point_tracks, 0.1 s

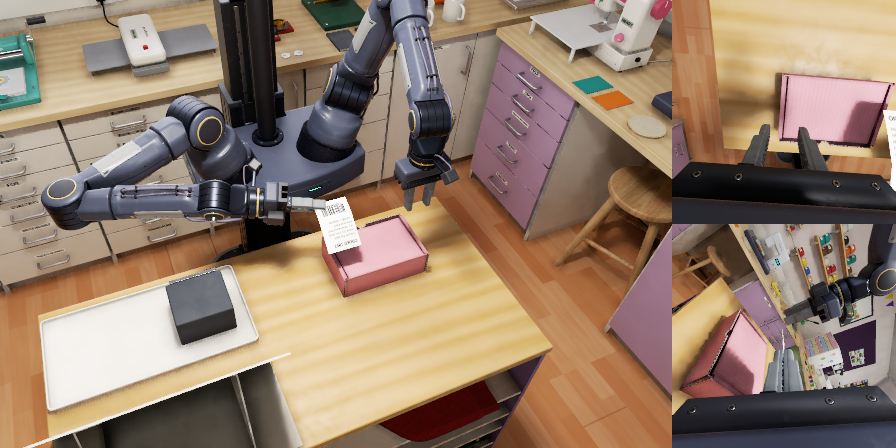R -35 -40 1238, 99 5 14, 15 -41 -90, 0. L 180 -49 1262, -1 69 73, -93 27 -27, 34. Base. Camera 1051, 2 -69 -73
0: (263.2, 201.9, 1.221)
1: (318.3, 206.8, 1.247)
2: (319.4, 202.7, 1.229)
10: (423.1, 159.5, 1.174)
11: (405.4, 204.2, 1.254)
12: (427.2, 198.0, 1.269)
base: (0.000, 0.000, 0.000)

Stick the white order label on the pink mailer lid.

0: (283.2, 206.8, 1.240)
1: (337.2, 210.8, 1.264)
2: (338.4, 206.5, 1.247)
10: (423.0, 159.3, 1.174)
11: (405.3, 204.1, 1.254)
12: (427.1, 197.8, 1.269)
